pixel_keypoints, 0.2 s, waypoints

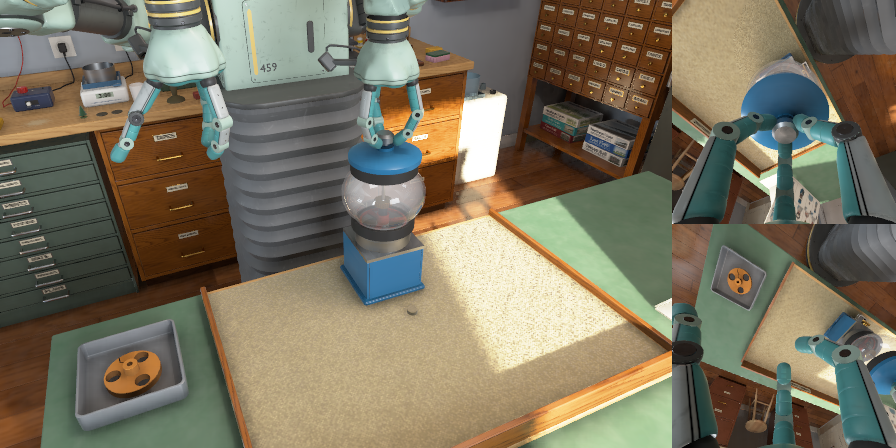R -178 -105 642, 3 84 55, 92 -24 31, 82, tips 0 -101 137, 20 12 146, -20 11 146. L 78 -139 775, 3 84 55, -31 -51 80, 23, tips 0 20 146, 17 -9 145, -17 -8 146. Base. Camera 1393, -3 -84 -55

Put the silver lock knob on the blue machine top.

R346240500327391501401370499t500500500i500500500m500499499 L549253500544364493551374508t500496498i497504498m504502498 B500500500
